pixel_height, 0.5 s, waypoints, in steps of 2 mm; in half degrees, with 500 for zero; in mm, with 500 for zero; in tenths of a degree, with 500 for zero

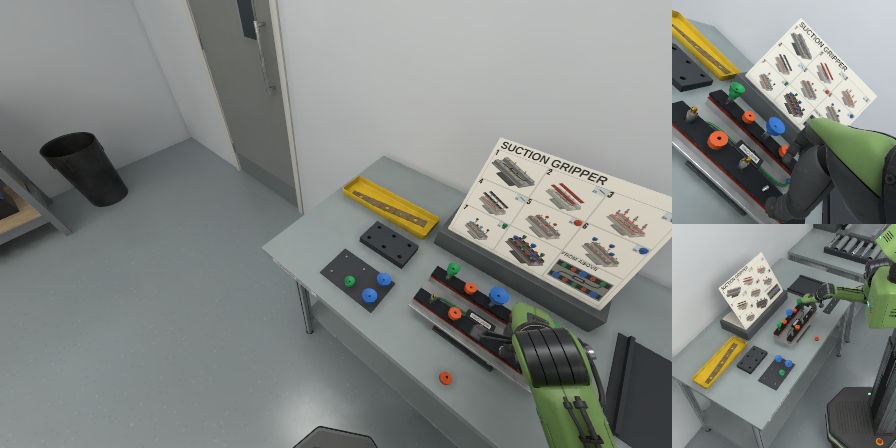R 354 577 204, 13 99 -2, 58 -6 81, 33, tips 15 14 124, 15 79 125, 7 44 74, -10 40 66. Base. Camera 1598, 0 74 67, 100 0 0

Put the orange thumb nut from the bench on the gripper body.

R501338510499462482493t500507500i500493500m500500499r500500499 B500500500
